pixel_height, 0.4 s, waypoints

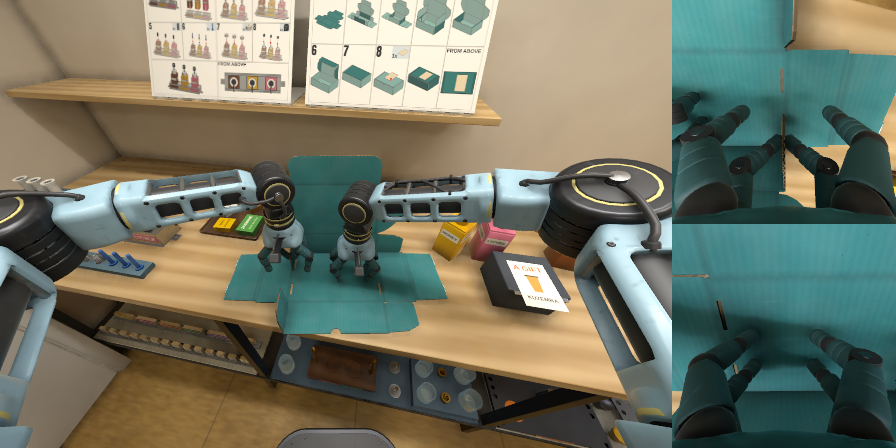R 45 479 336, 0 100 0, -100 0 0, 52, tips 19 -34 131, 19 34 131, -19 34 131, -19 -34 131. L -112 440 339, 0 100 1, -100 0 0, 75, tips 19 48 132, 19 -44 132, -19 -6 131, -19 6 130. Base. Head 0 43. Camera 497, 0 68 73, 100 0 0

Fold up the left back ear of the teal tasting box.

R353274004500501499485t500503500i500498501m500498500r500503501 L290271015504515500502t500500500i500498500m500519489r500482490 B500500500
